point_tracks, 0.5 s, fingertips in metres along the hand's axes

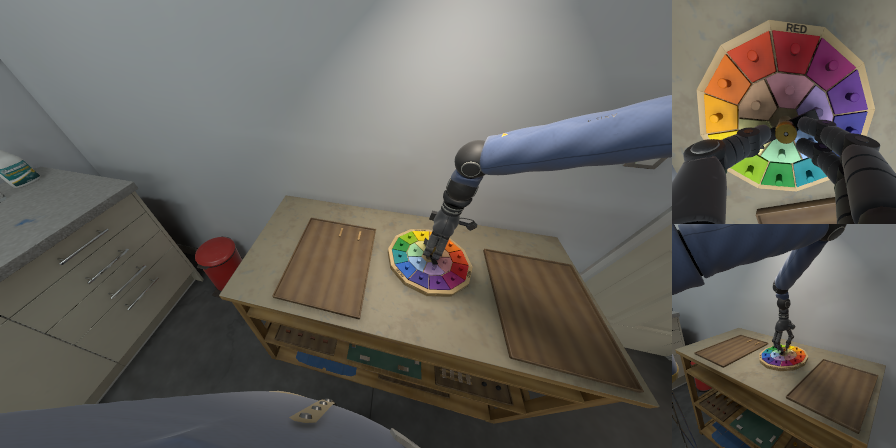R 353 85 812, 0 71 70, -48 61 -62, 34, tips 0 -29 176, 15 27 178, -15 28 178. Base. Camera 712, 0 -71 -70
0: (443.7, 222.8, 0.728)
1: (434.0, 241.5, 0.829)
2: (430.9, 251.6, 0.795)
3 thumb: (0.000, -0.029, 0.176)
4 index: (0.015, 0.027, 0.178)
5 middle: (-0.015, 0.028, 0.178)
base: (0.000, 0.000, 0.000)

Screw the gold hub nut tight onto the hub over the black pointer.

0: (442.8, 222.7, 0.728)
1: (426.4, 241.5, 0.828)
2: (437.5, 251.5, 0.795)
5 middle: (-0.015, 0.027, 0.178)
